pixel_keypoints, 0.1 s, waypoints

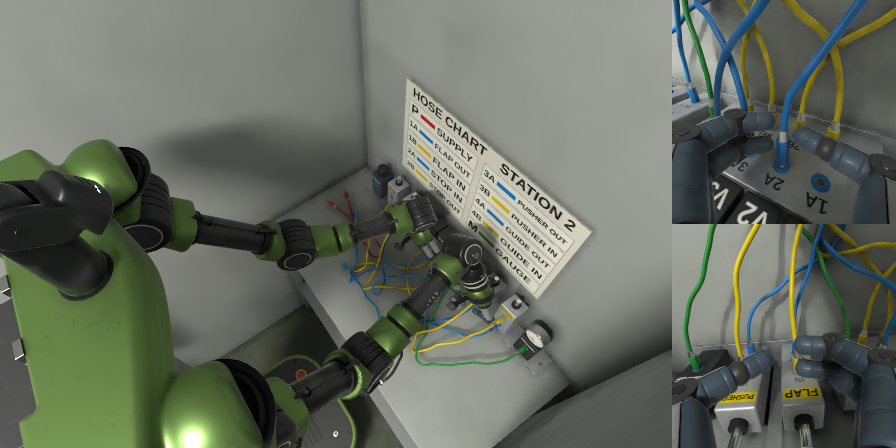R 363 224 1150, 13 50 86, -54 -69 48, 18, tips 0 -18 130, 12 16 131, -12 17 131. L 287 99 1312, 42 70 58, -40 -43 81, 16, tips 0 17 129, 12 -16 130, -12 -16 130. Base. Camera 1277, -10 -52 -85

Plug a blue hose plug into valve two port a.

R639598500638631498627612502t500500500i500500500m500500500 L580506501588540504597551498t500500500i500499500m500499500 B500500500
